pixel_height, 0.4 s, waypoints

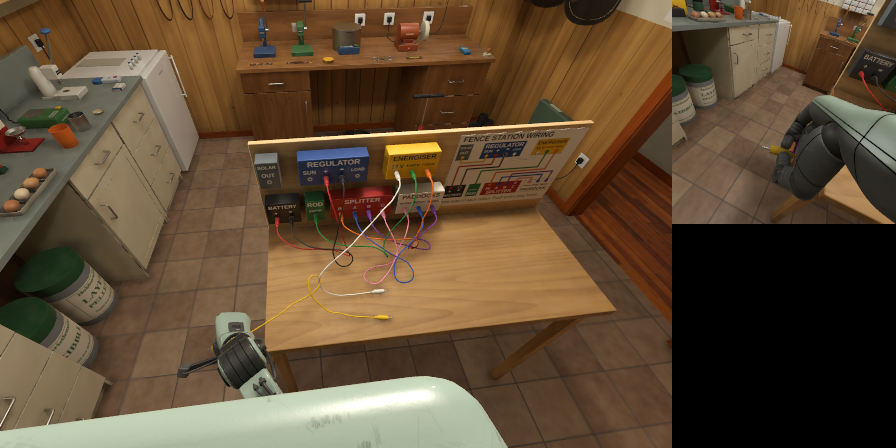R -293 787 281, -36 93 -7, -18 0 98, 0, tips 23 42 128, 25 67 131, 8 54 78, -14 51 70. Base. Head 83 48. Camera 847, 0 74 67, 100 0 0

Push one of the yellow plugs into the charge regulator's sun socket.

R222345061500500500500t501504498i501496498m500500500r500500500 B472500499
